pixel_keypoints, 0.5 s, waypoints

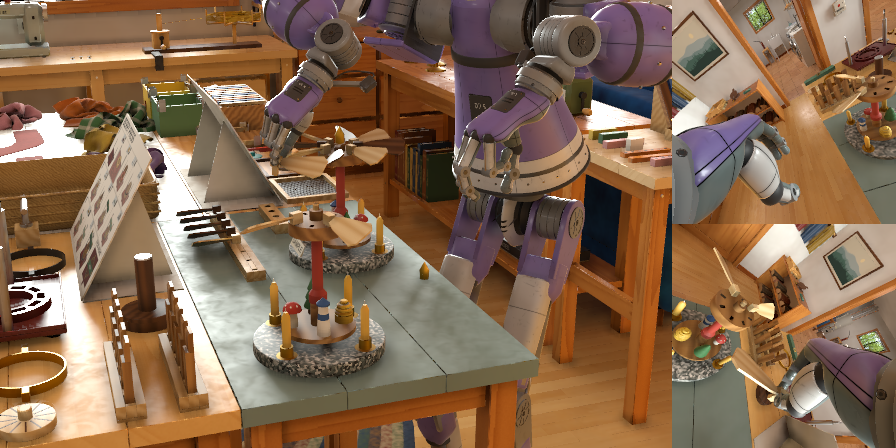R -100 -116 1636, -33 82 46, -50 26 -82, 0, tips 14 36 124, 16 56 125, 7 45 63, -10 42 56. L 210 -51 1297, -1 95 32, 88 -15 45, 44, tips 15 -17 124, 23 -76 125, 7 -76 125, -10 -40 66. Base. Camera 701, -2 -95 -32

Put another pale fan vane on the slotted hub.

R499287459474391440477395438t506527488i506473486m500500500r500501500 L656316500669440500632449500t500500500r500500500
